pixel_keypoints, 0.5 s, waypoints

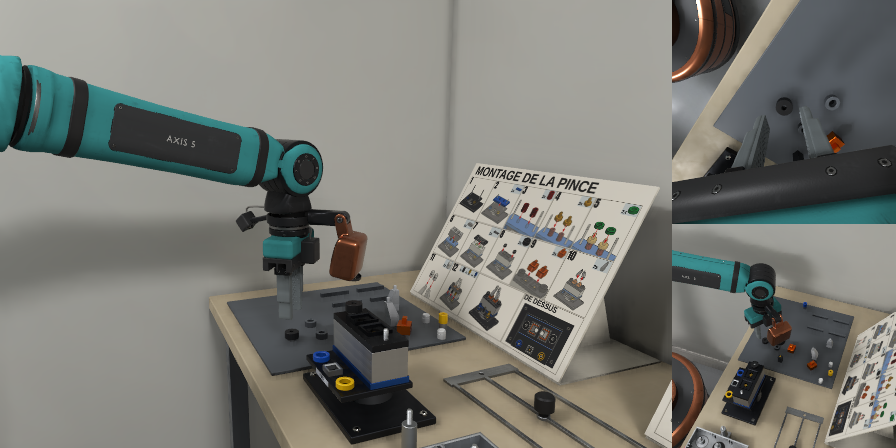R -73 133 879, 0 98 20, 27 -19 95, 36. Camera 364, -1 -98 -19

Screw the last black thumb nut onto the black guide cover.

R454548509449664509461645509
